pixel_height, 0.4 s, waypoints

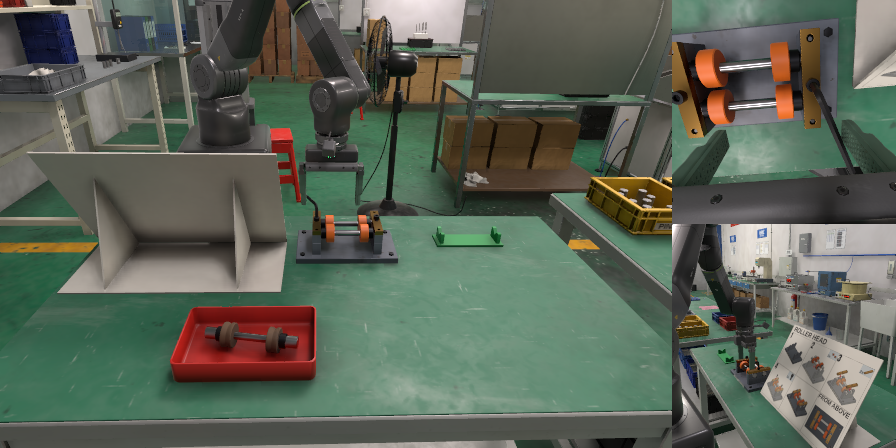R -4 399 890, 0 100 -1, -100 0 -3, 110. Base. Camera 504, 1 46 89, 100 -2 0

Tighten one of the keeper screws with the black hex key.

R344195104500521500500 B500500500
